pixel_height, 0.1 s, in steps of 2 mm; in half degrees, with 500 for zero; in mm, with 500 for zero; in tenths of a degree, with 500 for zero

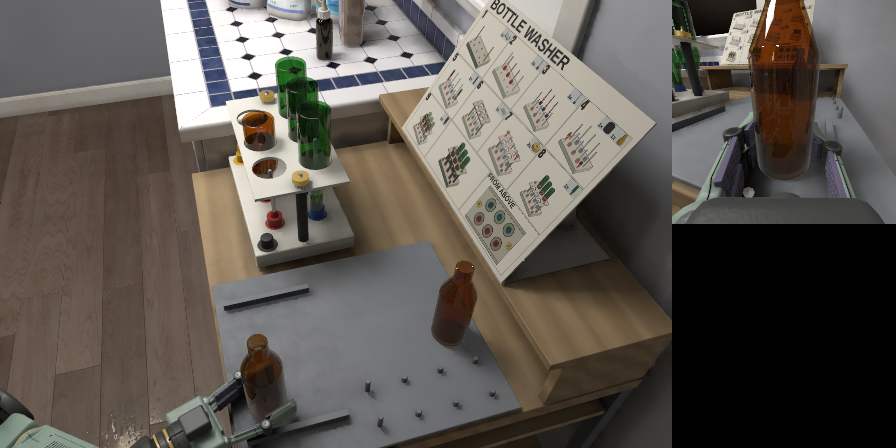R -88 749 406, 83 0 56, 56 0 -83, 56. Base. Camera 1582, 0 70 71, 100 -1 0

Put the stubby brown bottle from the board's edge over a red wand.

R272387423500500500490 B500500500
